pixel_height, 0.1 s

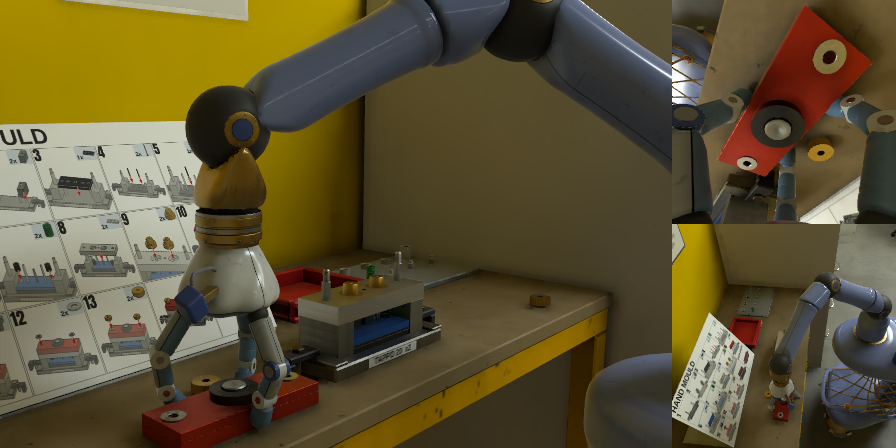R -96 277 669, -1 100 0, -75 -1 66, 72, tips 0 -41 147, 33 31 146, -38 27 147. Base. Camera 295, 0 16 99, 100 -1 0

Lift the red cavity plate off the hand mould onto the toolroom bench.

R229401016500500500485t500504500i495493499m500497500
